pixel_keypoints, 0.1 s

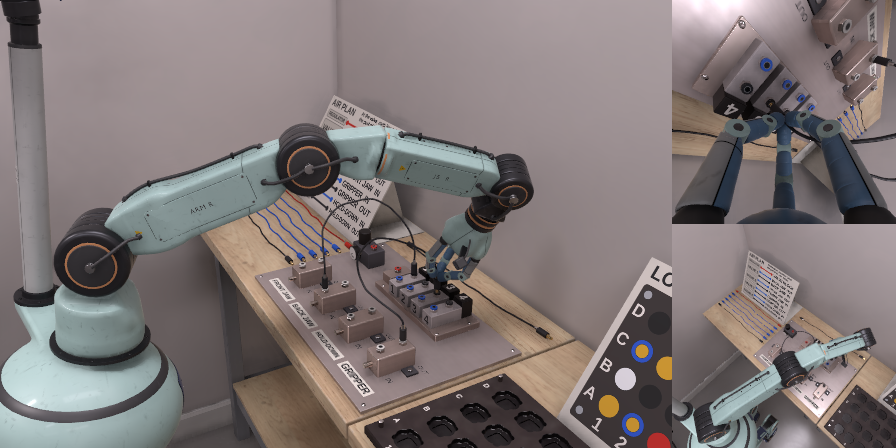R 203 94 1295, -36 66 66, -59 -71 38, 3, tips 0 -8 146, 9 5 147, -9 5 147. Camera 755, -2 -90 -44

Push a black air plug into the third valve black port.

R632512501605576502599567500t500500500i498499499m502500500
